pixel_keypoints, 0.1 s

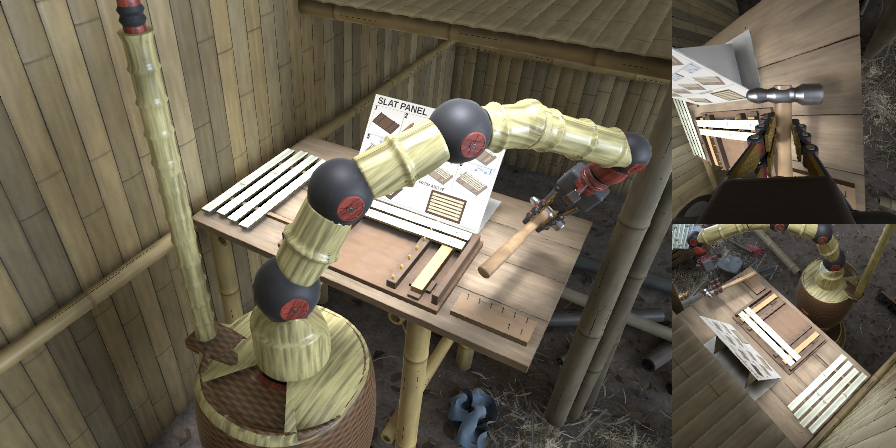R 492 -9 1303, -36 49 80, 65 74 -16, 23. Base. Camera 1713, -2 -80 -61

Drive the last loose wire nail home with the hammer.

R737449521705493515713500517 B500500500
